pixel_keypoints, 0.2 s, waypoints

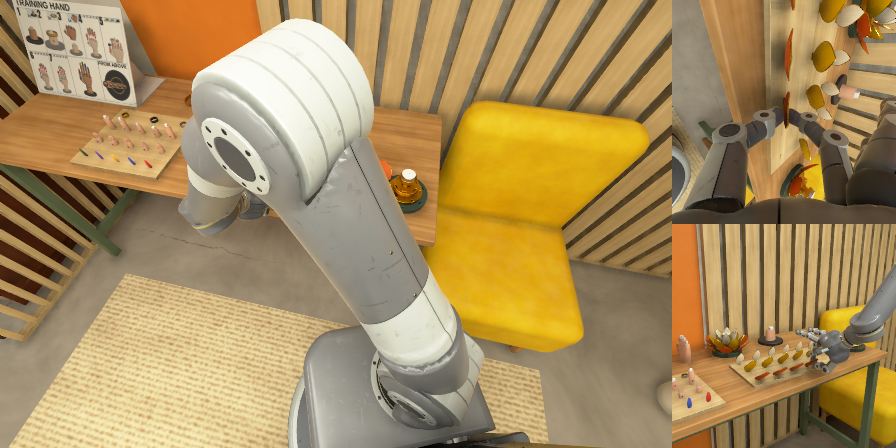R -174 -93 823, 21 -23 95, 19 -94 -27, 0, tips 0 -11 176, 30 122 159, 0 10 178, -30 123 158. Base. Head -10 56. Camera 681, 0 -56 -83

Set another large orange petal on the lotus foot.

R409435451432436459434420456t500510495i500487510m500486493r500487510 B500500499 E499500
